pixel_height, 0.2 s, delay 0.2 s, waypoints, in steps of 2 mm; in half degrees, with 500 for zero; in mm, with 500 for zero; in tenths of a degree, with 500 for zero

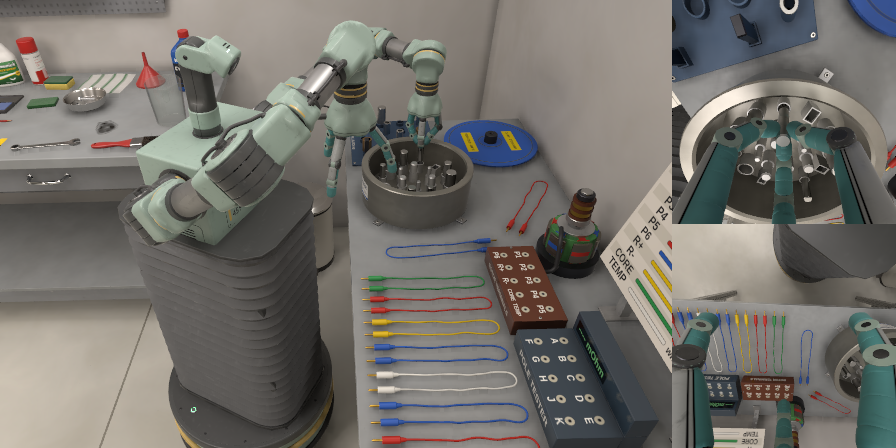R 15 544 853, 0 100 0, 45 0 89, 142, tips 0 -82 147, 71 41 147, -71 41 147. L 224 726 1271, 0 100 0, 96 0 27, 9, tips 0 12 145, 11 -7 145, -11 -6 145. Base. Camera 1707, -2 63 78, 100 2 0

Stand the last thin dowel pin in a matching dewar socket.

R350167581500500500500 L421143487500500500507t500479487i472516478m529515477 B500500499
